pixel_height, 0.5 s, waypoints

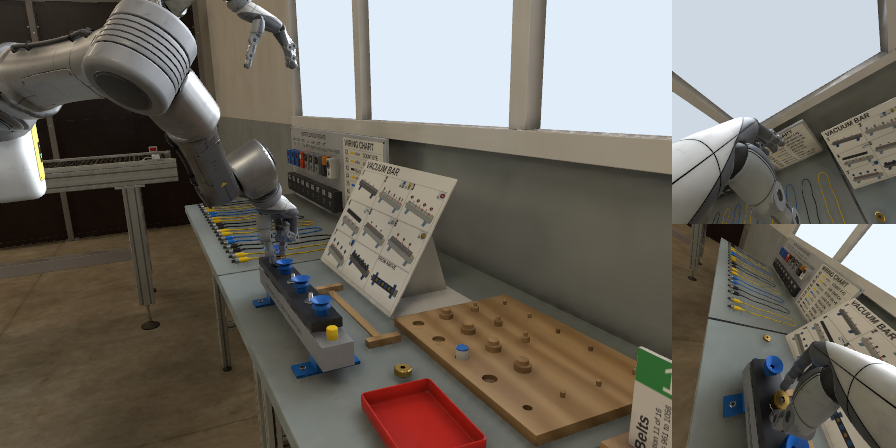R -138 317 1020, 0 100 0, 33 0 94, 18, tips 15 27 134, 17 74 135, 7 49 68, -11 47 60. L -159 -91 1338, 0 100 0, -84 0 -54, 104, tips 9 10 133, 25 -112 135, 6 -113 135, -11 -113 131. Camera 415, -1 24 97, 100 5 0

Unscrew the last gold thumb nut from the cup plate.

R277255096500521500503t500497500i500503500m499499511r500497509 L270062506
